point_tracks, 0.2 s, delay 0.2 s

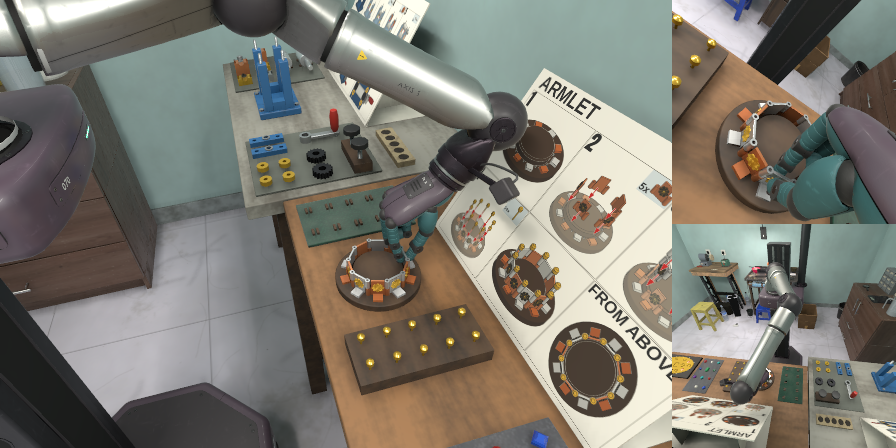R 107 47 697, 2 77 64, -99 12 -12, 0, tips 15 38 124, 17 53 126, 6 45 63, -10 43 56, -22 42 51. Base. Camera 525, -7 -76 -64
0: (410.0, 190.6, 0.621)
1: (409.5, 252.5, 0.699)
2: (397.1, 254.2, 0.696)
3: (0.015, 0.038, 0.124)
4: (0.017, 0.053, 0.126)
5: (0.006, 0.045, 0.063)
6: (-0.010, 0.043, 0.056)
7: (-0.022, 0.042, 0.051)
base: (0.000, 0.000, 0.000)

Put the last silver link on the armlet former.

0: (408.9, 191.4, 0.621)
1: (408.4, 253.1, 0.699)
2: (396.0, 254.8, 0.697)
3: (0.015, 0.035, 0.124)
4: (0.016, 0.056, 0.126)
6: (-0.010, 0.042, 0.056)
7: (-0.021, 0.042, 0.051)
